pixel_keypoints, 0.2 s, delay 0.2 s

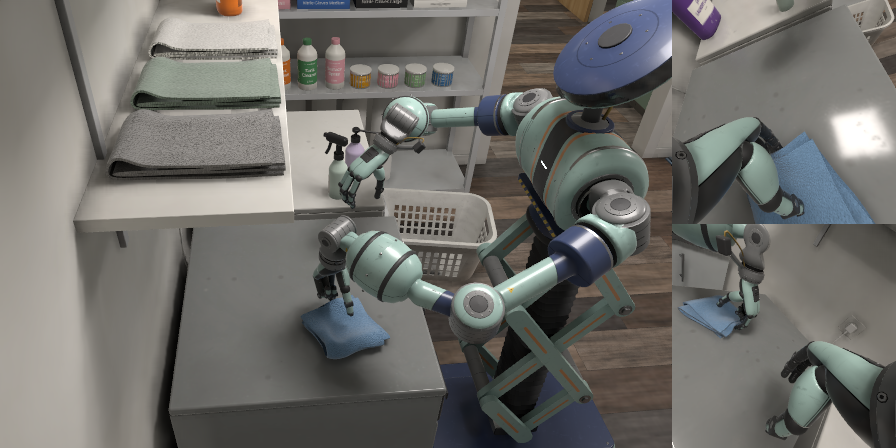R 73 -65 1509, -2 78 62, -87 29 -40, 60, tips 15 9 124, 21 85 125, 4 84 125, -13 85 122. L 11 187 1358, 22 94 24, 46 12 -88, 47, tips 15 -4 125, 15 -88 126, 6 -44 71, -10 -40 65. Camera 1036, 2 -78 -62

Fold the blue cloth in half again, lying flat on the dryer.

R530401500542453501513468499t500499500i500500500m500501500r500500500 L492546500511625498496613503t500500500i500498500m500501503r500500501
